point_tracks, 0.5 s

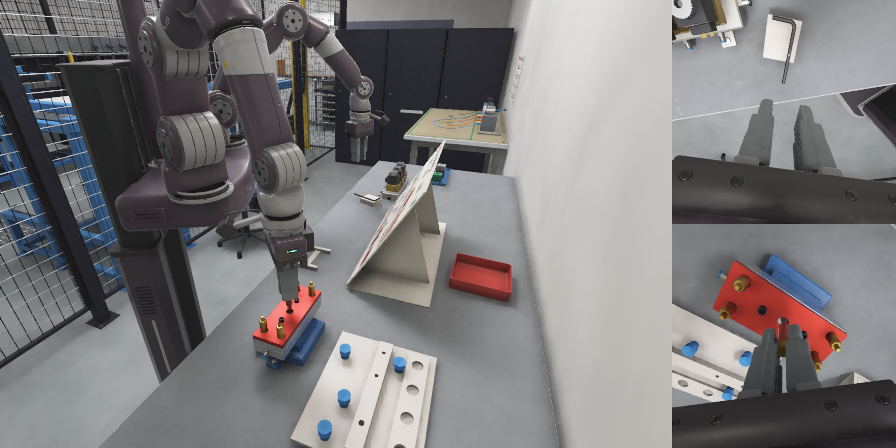R -84 115 601, -1 89 46, -36 -43 83, 11. L 78 -231 1174, 0 88 47, -68 34 -65, 24. Base. Camera 1353, 0 -89 -47
0: (282.9, 228.5, 0.546)
1: (289.5, 293.8, 0.588)
2: (285.1, 283.4, 0.614)
10: (359.0, 120.1, 1.118)
11: (353.6, 157.2, 1.160)
12: (361.7, 154.5, 1.188)
base: (0.000, 0.000, 0.000)

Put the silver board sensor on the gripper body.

0: (282.9, 232.9, 0.549)
1: (289.3, 297.0, 0.592)
2: (285.4, 287.5, 0.616)
10: (358.9, 120.1, 1.118)
11: (353.6, 157.2, 1.160)
12: (361.7, 154.5, 1.188)
